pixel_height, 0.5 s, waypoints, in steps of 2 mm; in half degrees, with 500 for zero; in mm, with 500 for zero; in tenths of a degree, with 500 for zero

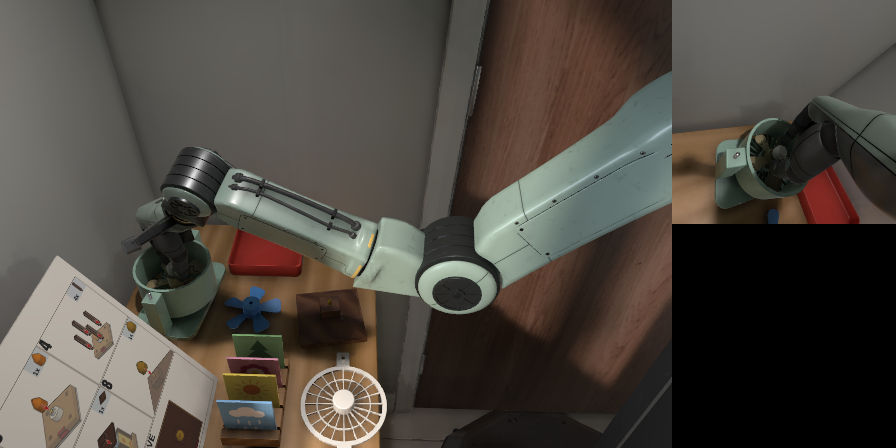R -274 589 584, -1 100 1, -67 -2 75, 16, tips 20 32 149, 20 80 150, 8 53 89, -13 49 80. Base. Camera 1426, 0 65 76, 100 0 0

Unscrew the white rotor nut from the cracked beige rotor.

R173263418498566499500t500500500i500500500m500500500r500500499 B500500500
